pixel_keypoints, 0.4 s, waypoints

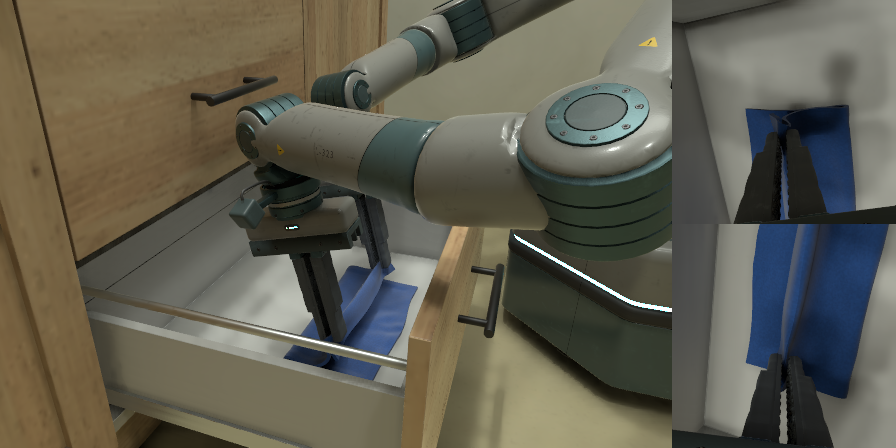R 70 56 830, 24 92 32, -91 9 41, 6. L -5 133 660, 24 92 32, -91 10 41, 7. Camera 558, 0 -91 -42

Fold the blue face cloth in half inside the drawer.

R526455505553559501538562502 L472540506493666500508665502
